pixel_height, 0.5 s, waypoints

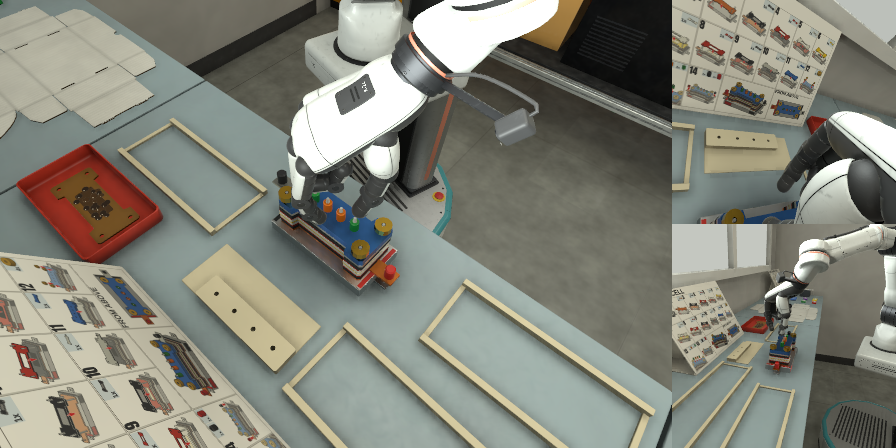R 13 416 315, 0 100 1, -98 0 -19, 17, tips 21 39 176, 22 94 178, 9 62 105, -14 57 94, -30 55 85. Base. Camera 561, 2 82 58, 100 -2 0

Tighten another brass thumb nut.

R320194146498417499501t499500500i500499500m500500500r500500500l500500500 B500500500
